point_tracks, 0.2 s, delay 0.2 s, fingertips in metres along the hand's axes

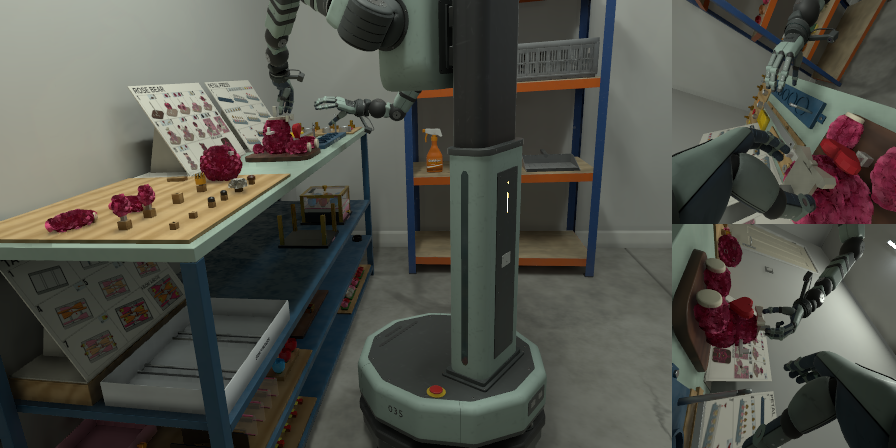R -43 -397 1806, -87 36 34, -48 -44 -76, 81, tips 13 -11 103, 18 89 104, 3 90 105, -11 90 102. L -171 -377 1645, -15 93 34, -22 30 -93, 54, tips 13 -6 104, 20 -73 105, 5 -73 105, -8 -34 55. Base. Camera 1026, -7 -96 -28
0: (352.3, 99.9, 1.766)
1: (329.9, 122.6, 1.845)
2: (316.3, 105.8, 1.768)
3 thumb: (0.013, -0.011, 0.103)
4 index: (0.018, 0.089, 0.104)
5 middle: (0.003, 0.090, 0.105)
6 ring: (-0.011, 0.090, 0.102)
10: (287.8, 72.5, 1.604)
11: (279.8, 110.7, 1.611)
12: (287.0, 108.7, 1.679)
13 thumb: (0.013, -0.006, 0.104)
14 index: (0.020, -0.073, 0.105)
15 middle: (0.005, -0.073, 0.105)
16 ring: (-0.008, -0.034, 0.055)
base: (0.000, 0.000, 0.000)

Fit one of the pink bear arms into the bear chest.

0: (352.3, 99.9, 1.766)
1: (330.0, 122.6, 1.845)
2: (316.4, 105.8, 1.768)
3 thumb: (0.013, -0.010, 0.103)
10: (282.0, 63.7, 1.556)
11: (273.4, 103.1, 1.562)
12: (281.1, 101.4, 1.632)
13 thumb: (0.013, -0.005, 0.104)
